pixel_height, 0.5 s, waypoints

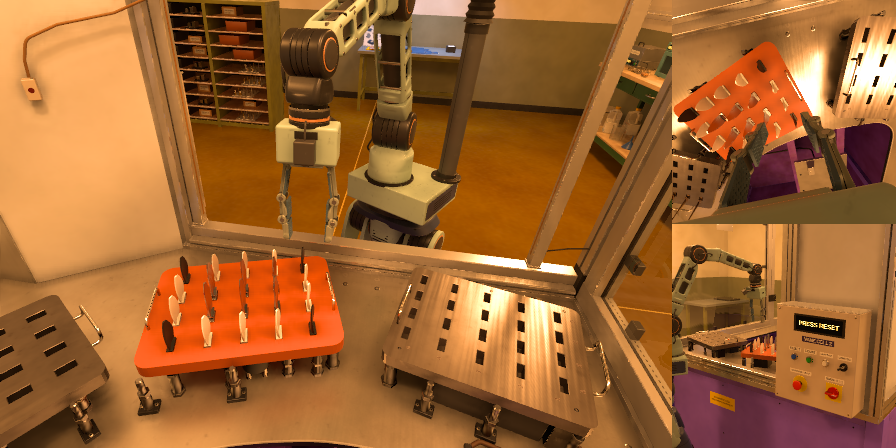R -38 366 552, -1 99 -12, 99 0 -10, 60. Base. Camera 637, 2 54 84, 100 -3 0

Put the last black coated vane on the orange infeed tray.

done
